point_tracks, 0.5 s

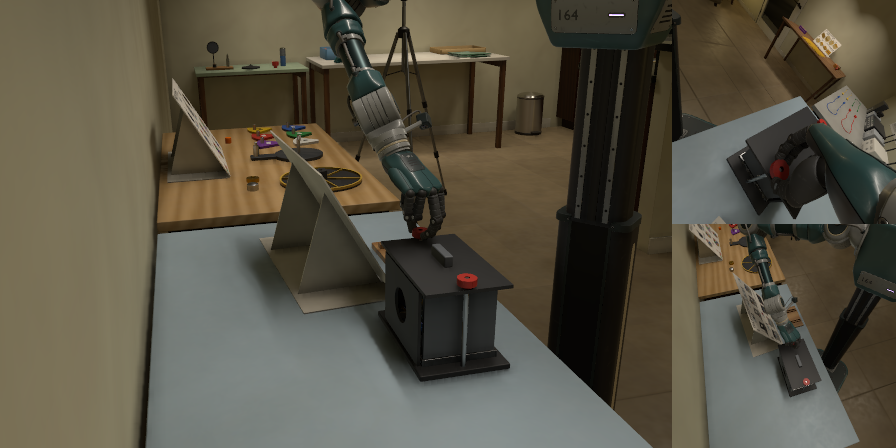R 150 8 1184, 1 94 34, 61 26 -75, 21, tips 15 27 124, 24 63 125, 6 64 125, -10 43 56, -22 42 51. Base. Camera 575, -2 -94 -33
0: (422.2, 161.8, 1.143)
1: (411.9, 224.7, 1.199)
2: (428.5, 230.9, 1.168)
3: (0.015, 0.027, 0.124)
4: (0.024, 0.063, 0.125)
5: (0.006, 0.064, 0.125)
6: (-0.010, 0.043, 0.056)
7: (-0.022, 0.042, 0.051)
base: (0.000, 0.000, 0.000)

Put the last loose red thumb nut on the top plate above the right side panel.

0: (421.2, 162.7, 1.144)
1: (416.6, 226.2, 1.196)
2: (421.7, 231.1, 1.172)
3: (0.017, 0.044, 0.119)
4: (0.022, 0.053, 0.122)
5: (0.006, 0.056, 0.122)
7: (-0.021, 0.041, 0.052)
